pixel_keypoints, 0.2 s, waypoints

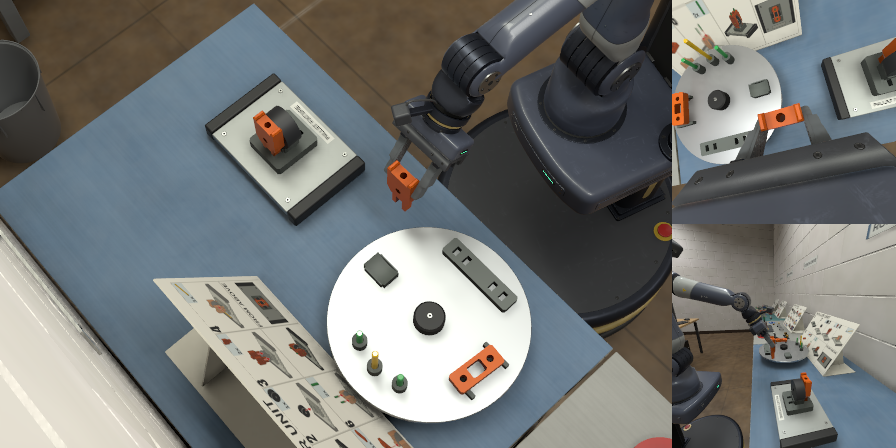R 107 -70 1513, -38 67 64, -67 -67 31, 50. Base. Camera 1482, -2 -40 -92

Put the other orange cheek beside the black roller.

R577312510556418511530379509 B500500500
